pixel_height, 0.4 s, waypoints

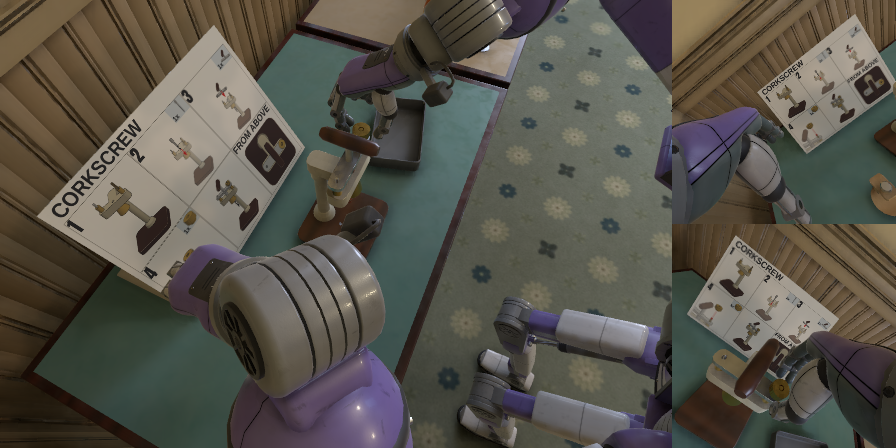R 26 460 411, 0 100 0, -93 0 38, 34, tips 15 23 124, 24 71 126, 7 71 125, -10 40 65. L -110 405 123, 0 100 0, 88 0 -48, 96, tips 15 12 123, 21 -106 124, 4 -106 125, -13 -107 122. Camera 702, -3 88 47, 100 3 0

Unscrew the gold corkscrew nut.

R361127242500578501501t500500500i500500500m500500500r500500500 L244302297
